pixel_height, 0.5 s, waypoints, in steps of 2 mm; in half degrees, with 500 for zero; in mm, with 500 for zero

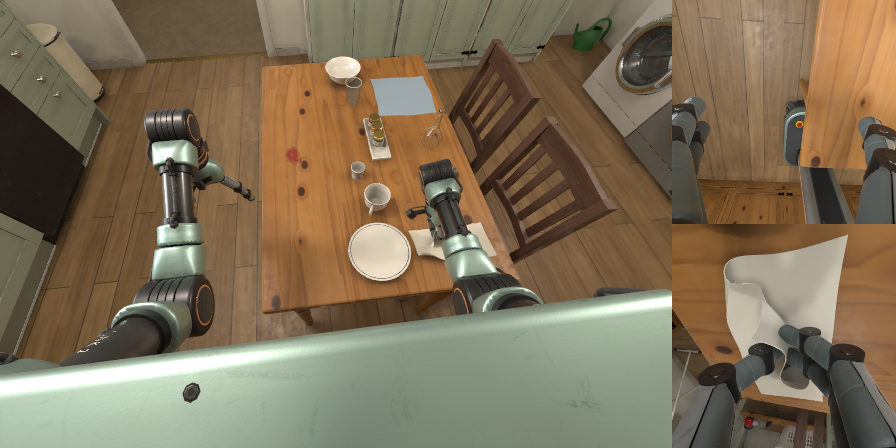R 307 759 371, 29 94 -20, -7 23 97, 0, tips 0 -6 147, 12 4 147, -12 7 148. L -296 605 393, 0 100 0, 99 0 12, 126, tips 0 75 145, 12 -74 147, -12 -74 147. Camera 1555, 0 88 47, 100 0 0

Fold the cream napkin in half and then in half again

R431232393496500499500t500512494i500491496m500491496 L219199475500500500500
